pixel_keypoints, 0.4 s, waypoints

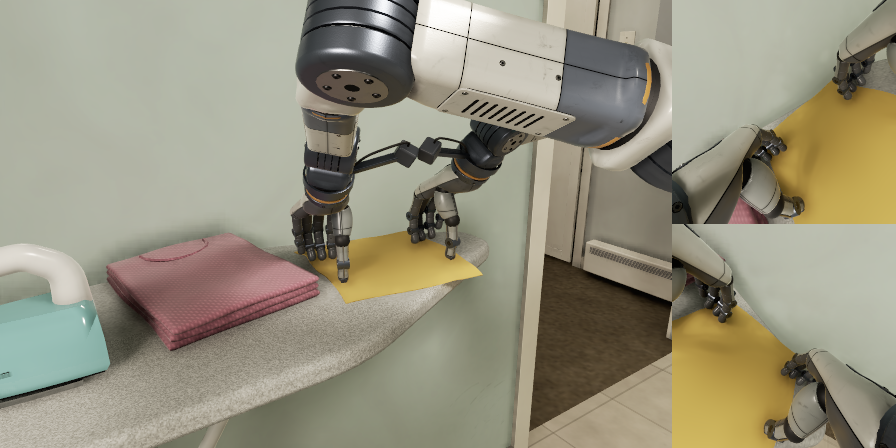R 156 30 832, 0 95 31, -47 -27 84, 68, tips 14 6 124, 21 86 125, 4 91 125, -13 85 122, -27 87 109. L -1 56 778, 8 94 34, 26 31 -91, 69, tips 14 -4 125, 21 -87 126, 4 -90 125, -13 -86 122, -28 -88 109. Camera 1196, -5 -95 -32

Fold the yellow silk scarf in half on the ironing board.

R603423494608540513588524478t502524498i500486499m500486499r500492500l500491500 L492445493505571514495550474t501475498i500512499m500511500r500508500l500507500
